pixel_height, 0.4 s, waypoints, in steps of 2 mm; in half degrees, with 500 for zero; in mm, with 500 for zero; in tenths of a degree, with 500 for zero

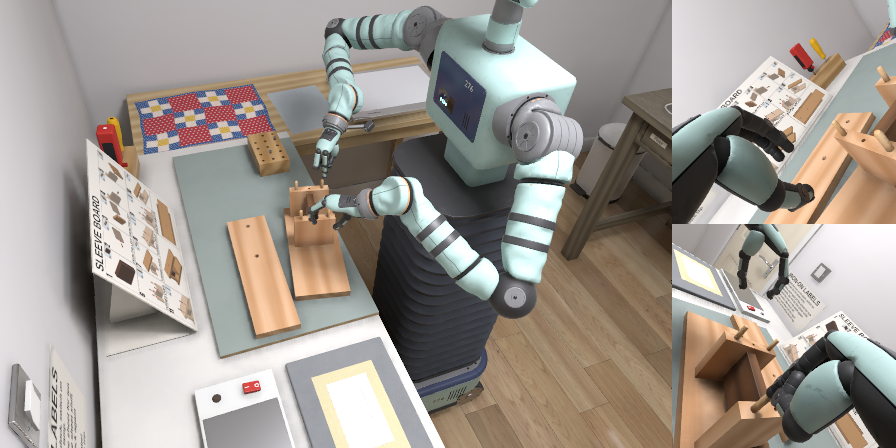R 10 847 1032, -8 94 -33, -48 -33 -81, 0, tips 18 36 68, 15 37 104, 5 36 63. L 18 825 839, -33 93 15, 93 35 -12, 36, tips 13 -15 105, 18 -64 106, 4 -64 105. Base. Camera 1867, 3 70 71, 100 -5 0

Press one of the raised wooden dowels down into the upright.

R321176508t500500500i500502500m500500500 L325221521500500500501t500501500i500500500m500499500 B500500500
